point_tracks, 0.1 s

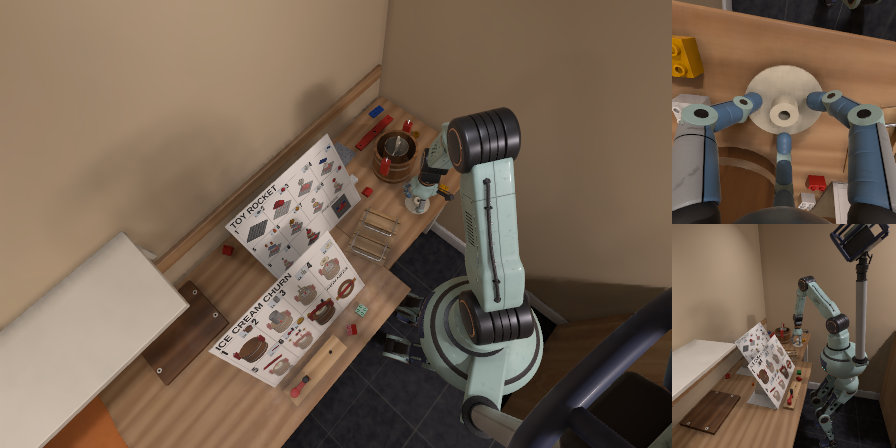R 297 -88 1155, 4 37 93, -90 42 -13, 52, tips 0 -34 147, 30 17 147, -29 17 147. Base. Camera 1861, -4 -37 -93
0: (424.3, 182.6, 1.043)
1: (425.4, 194.7, 1.159)
2: (408.3, 202.8, 1.150)
3: (0.000, -0.034, 0.147)
4: (0.030, 0.017, 0.147)
5: (-0.029, 0.017, 0.147)
base: (0.000, 0.000, 0.000)

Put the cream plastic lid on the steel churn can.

0: (424.0, 183.5, 1.050)
1: (425.3, 195.4, 1.166)
2: (408.1, 203.6, 1.157)
5: (-0.030, 0.017, 0.147)
